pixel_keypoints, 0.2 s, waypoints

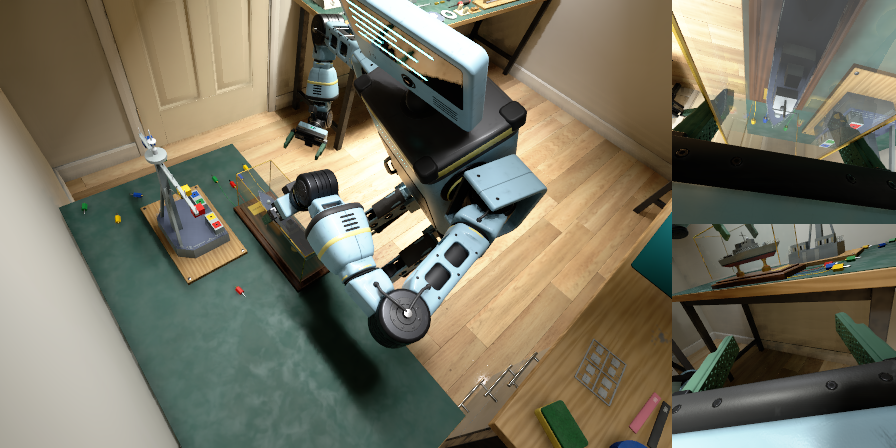R -122 -262 1306, -32 73 -60, -93 -36 6, 108. L -132 -36 950, -44 19 88, -76 44 -48, 106. Base. Camera 889, 17 -58 -80

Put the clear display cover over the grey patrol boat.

R477360500 L465461503430494505466465500 B500500500
